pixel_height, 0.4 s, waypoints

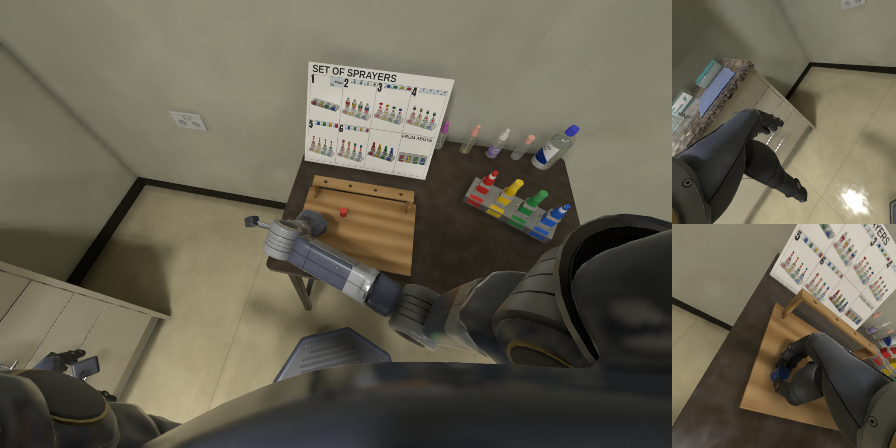R -80 712 345, 0 100 0, 37 0 93, 12, tips 16 35 123, 24 62 125, 6 61 125, -10 41 63, -21 39 57. L -452 579 -13, 0 100 0, 79 0 -61, 96, tips 15 12 123, 21 -106 124, 4 -106 125, -13 -107 122, -28 -104 102. Base. Camera 743, 0 88 47, 100 0 0

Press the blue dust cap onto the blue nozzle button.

R311230055501502500488t502522491i497485494m500486494r500500496l500501497 L091377164500500500500 B500500500
